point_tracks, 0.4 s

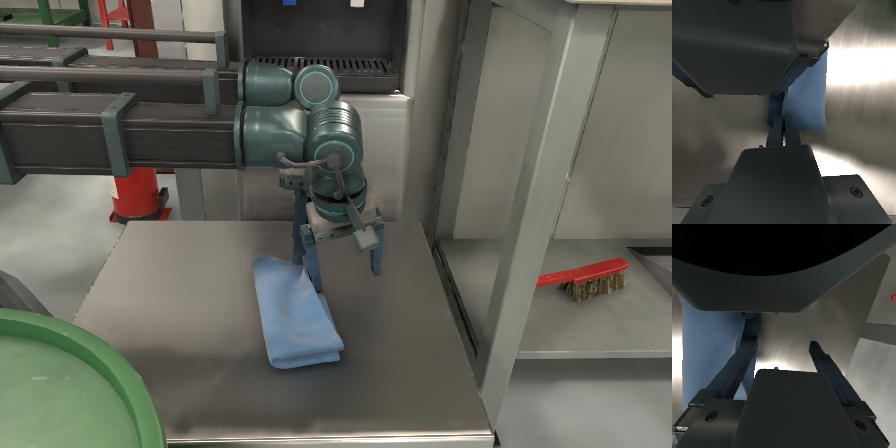R 15 72 754, 7 70 71, 96 -24 14, 76. L -49 47 776, -10 98 17, -92 -3 -39, 3. Camera 909, 3 -85 -52
0: (340.1, 213.6, 0.669)
1: (313.4, 281.9, 0.748)
2: (377.5, 264.7, 0.761)
10: (308.9, 173.3, 0.756)
11: (294.0, 254.6, 0.771)
12: (308.8, 254.7, 0.780)

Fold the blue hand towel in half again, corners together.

0: (339.8, 213.6, 0.669)
1: (313.5, 281.9, 0.748)
2: (377.7, 264.5, 0.761)
10: (301.6, 176.1, 0.752)
11: (292.8, 257.7, 0.774)
12: (308.9, 256.4, 0.783)
